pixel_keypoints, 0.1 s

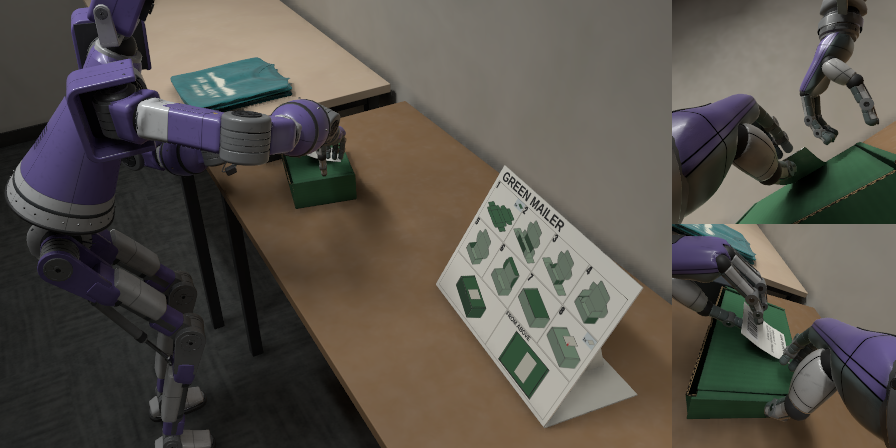R -22 -154 1839, 2 74 67, 22 -66 72, 52, tips 15 13 125, 21 81 126, 4 80 125, -13 78 122. L -89 -202 1898, 86 29 41, -47 77 43, 11, tips 15 -34 124, 21 -60 125, 4 -60 125, -13 -61 121. Base. Camera 1818, -7 -82 -57

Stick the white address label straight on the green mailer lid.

R488351502486429498492389510t500482500i500518500m500518500r500518500 L426355499460395503468379503t500501500i500500500 B500500500
